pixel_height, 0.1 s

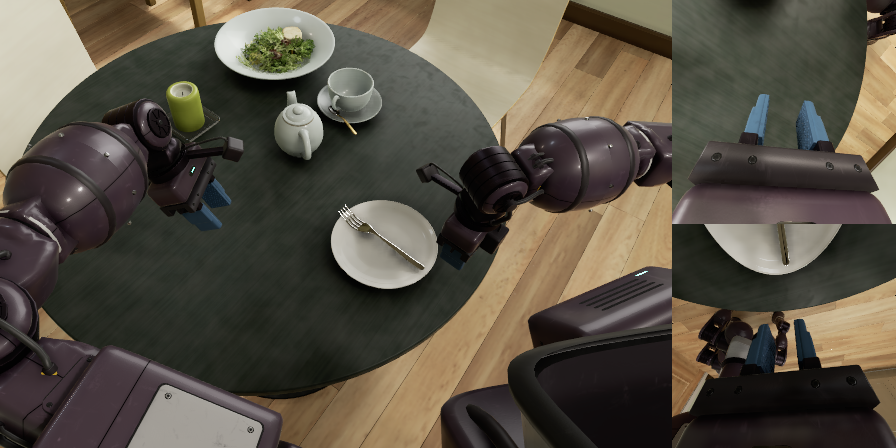R 214 679 457, -3 100 3, 65 0 76, 26. L -173 648 502, 45 89 -9, -19 0 -98, 36. Camera 820, 2 80 60, 100 -3 0

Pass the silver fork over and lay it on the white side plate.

done
